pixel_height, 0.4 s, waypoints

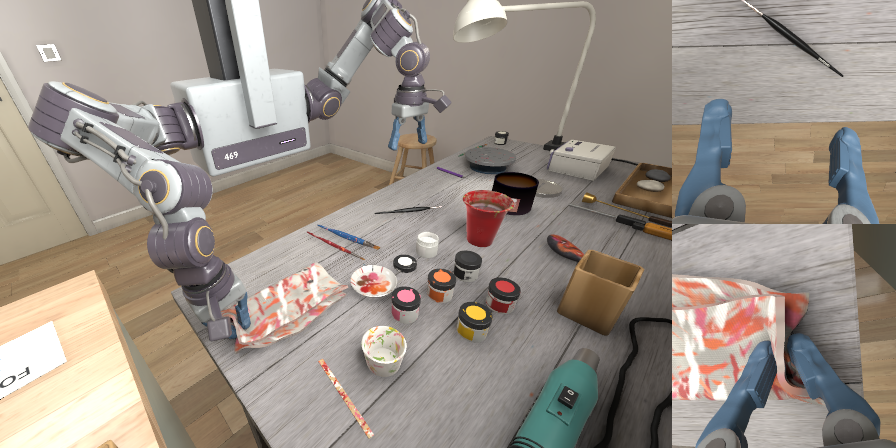R -183 395 351, 13 98 11, -75 18 -64, 6. L 160 244 761, 0 100 0, -90 0 -43, 72. Base. Camera 419, -3 52 85, 100 6 0

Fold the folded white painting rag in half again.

R241305054499501502499 L407141175 B500500500
